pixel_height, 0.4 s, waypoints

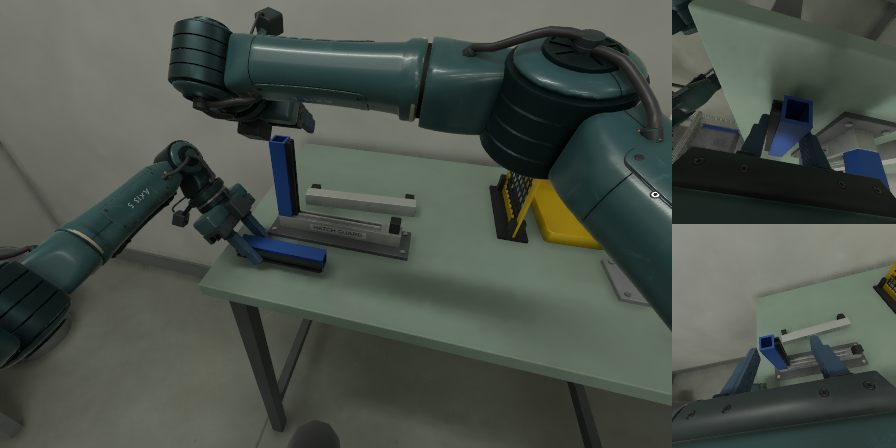R -80 210 499, 21 60 77, 97 0 -26, 70. L -145 445 454, 56 81 -15, 26 0 96, 40. Base. Camera 477, 0 64 77, 100 0 0

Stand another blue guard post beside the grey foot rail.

R376125268500500500500 L273212115534529519490 B500500500
